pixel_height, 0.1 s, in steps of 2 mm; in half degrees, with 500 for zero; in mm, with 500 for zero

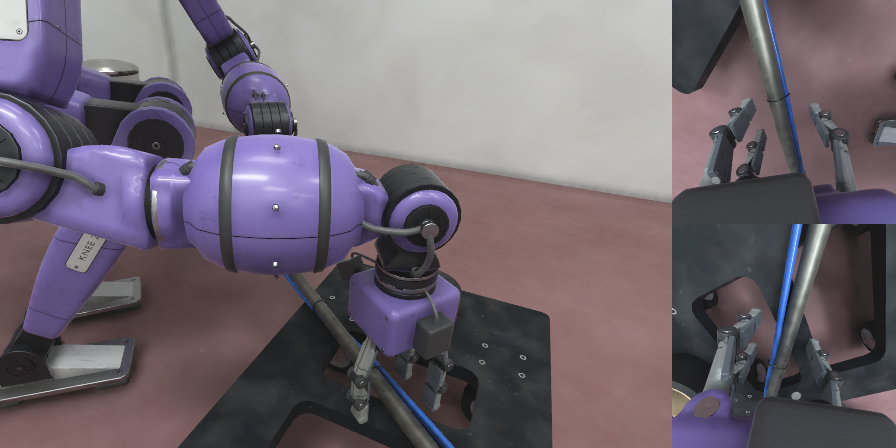R 78 402 340, 0 100 0, -87 0 -49, 74. L -107 403 664, 0 100 0, -87 0 -49, 74. Camera 555, 1 45 89, 100 -3 0

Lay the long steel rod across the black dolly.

R388389077 L274250077
